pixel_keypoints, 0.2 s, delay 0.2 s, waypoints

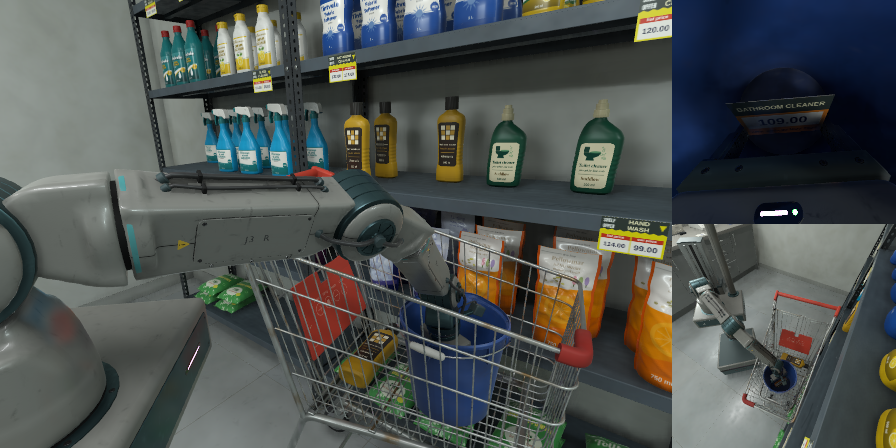R 252 341 821, 19 92 33, 41 23 -88, 99. Camera 1137, -5 -96 -28

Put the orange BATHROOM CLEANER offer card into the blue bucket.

R606660499592701505632754494
